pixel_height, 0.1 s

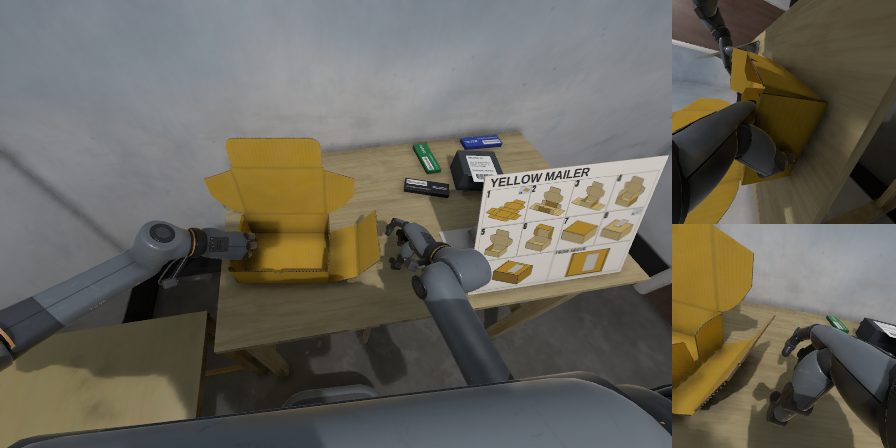R 140 607 363, -45 87 18, 8 -16 98, 37, tips 17 10 114, 27 82 115, 6 44 75, -13 41 66. L -243 634 378, 4 82 57, -100 0 7, 3, tips 17 -35 123, 24 -54 124, 6 -54 124, -13 -53 120. Base. Head -6 54. Camera 664, 0 81 58, 100 0 0

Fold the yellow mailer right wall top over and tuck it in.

R390246057500500500501t499500500i500501502m500500502r500500500 L244247027500500500497t507465483i498524487m500505498r500506498
